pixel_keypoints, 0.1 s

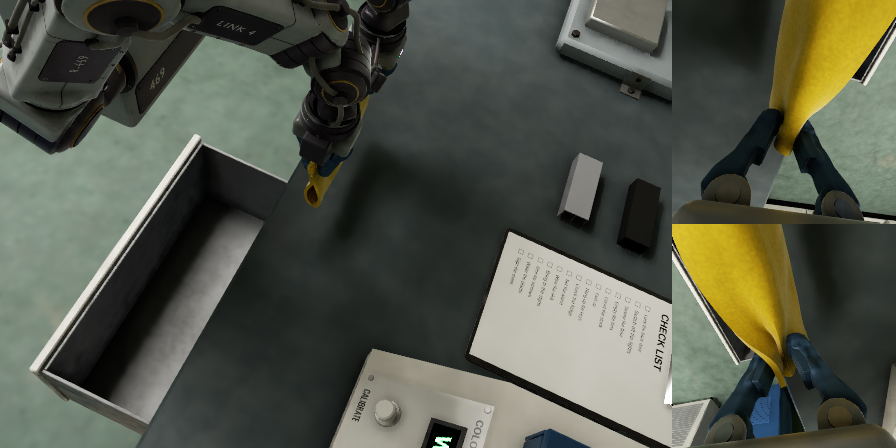R -22 -81 804, -16 46 87, 90 42 -6, 6. L 40 -205 880, -15 46 87, -91 -42 6, 6. Base. Camera 1303, 15 -46 -87

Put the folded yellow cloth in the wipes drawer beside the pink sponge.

R495320500473401500488411500 L544191500519281500533290500 B463465500
